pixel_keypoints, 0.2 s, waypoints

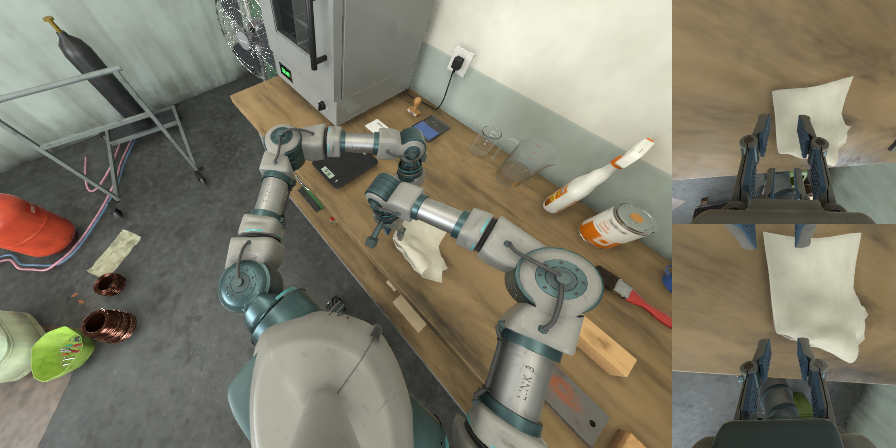R 179 27 691, 32 46 83, 80 33 -50, 32. L 238 -63 731, 22 63 74, 78 34 -52, 33. Base. Camera 1595, 0 -46 -89

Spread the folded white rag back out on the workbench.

R559480487550504493568516492 L571416473577464482559454486 B500500500
